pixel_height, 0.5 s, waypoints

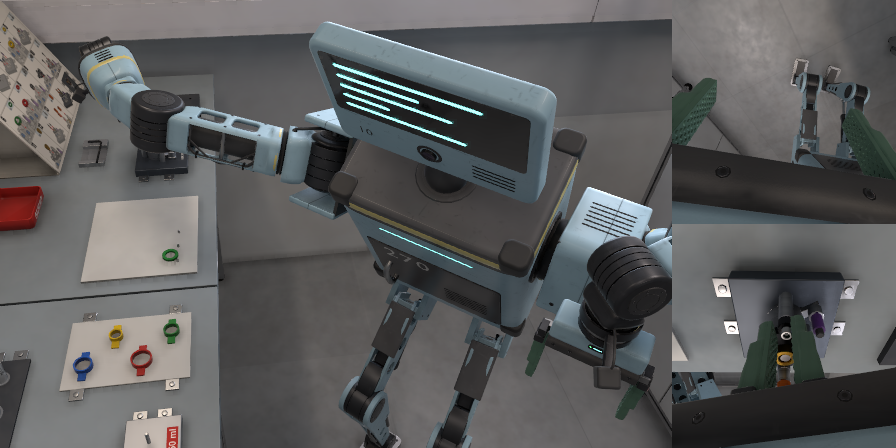R -452 863 1285, 20 98 4, -38 4 92, 14. L 340 707 484, 0 100 0, -85 0 53, 110. Base. Camera 951, 2 66 75, 100 -3 0

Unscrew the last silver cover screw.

R137132088518588503500 L576385244 B500500500
